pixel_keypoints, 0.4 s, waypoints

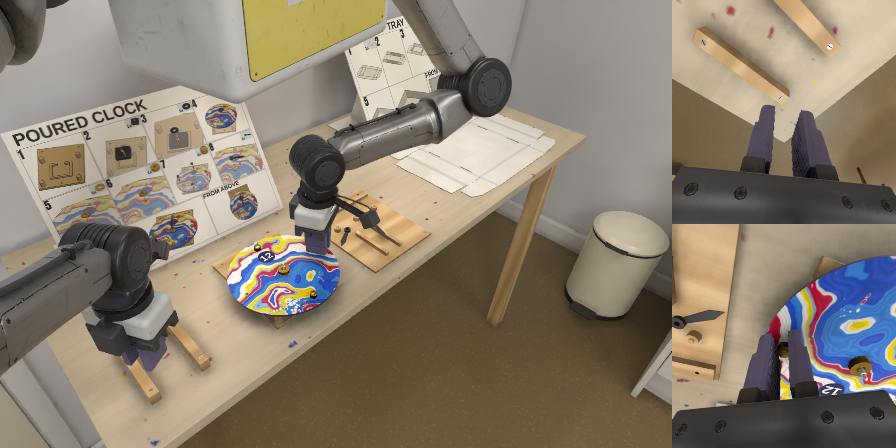R -33 36 869, -1 78 63, -29 60 -75, 12. L -255 170 626, -1 78 63, 96 19 -22, 20. Base. Camera 624, 1 -78 -63

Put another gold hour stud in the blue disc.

R481453505483526500480536510 L285596500322694500297683500 B500500500
